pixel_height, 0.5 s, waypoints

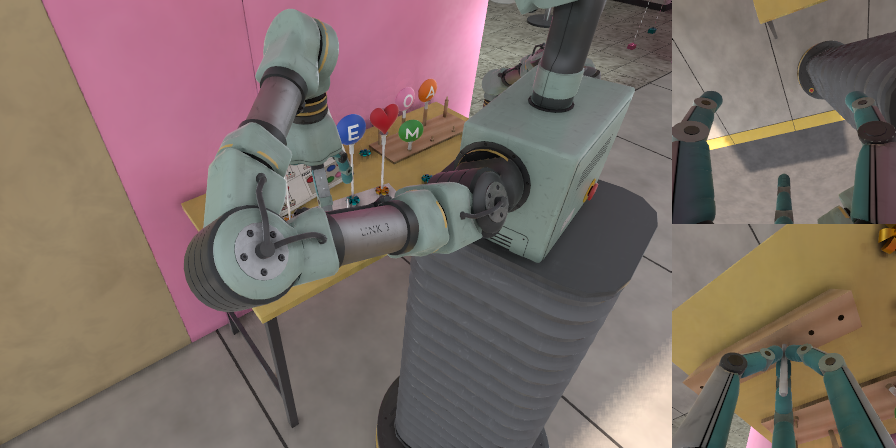R 500 894 1411, 0 100 0, -90 0 43, 4, tips 0 -11 146, 10 5 147, -8 4 147. L -54 443 558, -1 100 -1, 65 1 76, 142, tips 0 82 147, 71 -41 147, -71 -41 147. Base. Camera 988, -3 66 75, 100 4 0

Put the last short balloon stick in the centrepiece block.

R485126175500500500496t500501499i497499498m503499499 L313199545 B500500500
